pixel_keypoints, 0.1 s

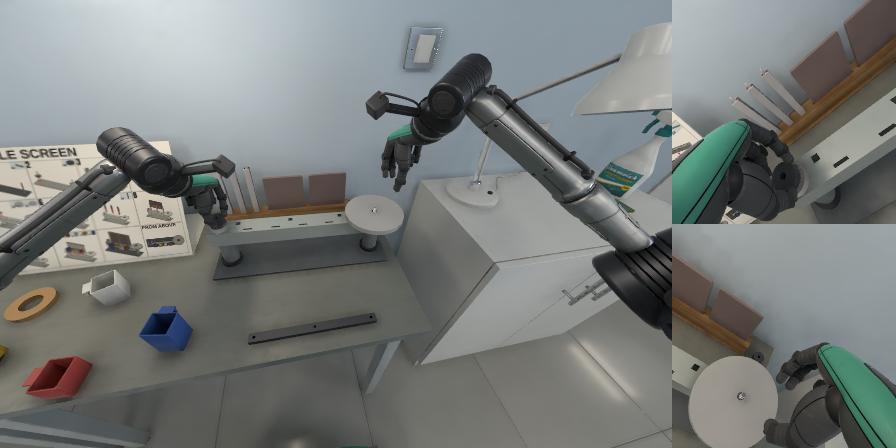R 127 -100 497, -3 75 66, -12 -66 74, 42, tips 15 18 124, 24 76 125, 6 76 125, -10 40 66, -21 39 60. L -269 -14 508, -3 75 66, 11 66 -74, 12, tips 11 -29 125, 23 -68 125, 7 -45 69, -10 -41 62, -22 -41 57. Base. Head -8 30. Camera 493, 3 -75 -66

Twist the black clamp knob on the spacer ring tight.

R569346501560443495551420505t500500500i500500500m501500500r500500500l500500500 L360418502379494510382485493t494484498i503515497m500500499l500500500 B500500500
